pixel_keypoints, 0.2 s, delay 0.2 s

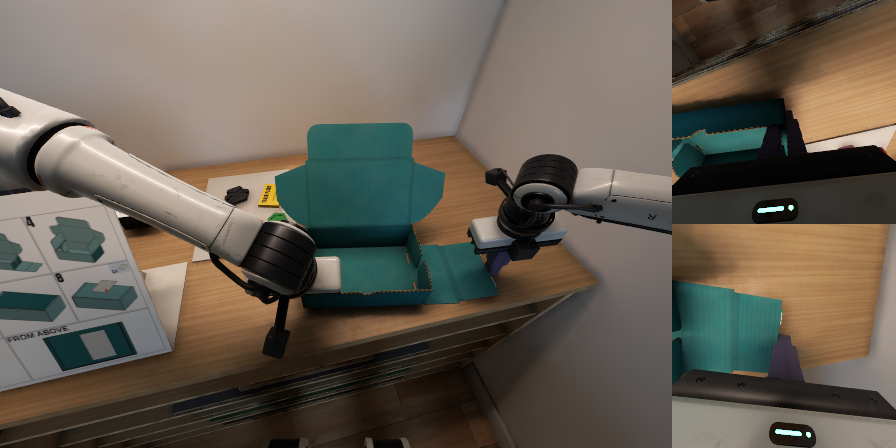R 331 93 549, 22 56 80, 98 -15 -16, 0. L -60 128 504, -1 36 93, -100 3 -2, 9. Base. Head 0 49. Camera 495, 0 -66 -75

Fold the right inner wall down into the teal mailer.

R676517466644559479654559483 L461581502463596502474596501 B500500500
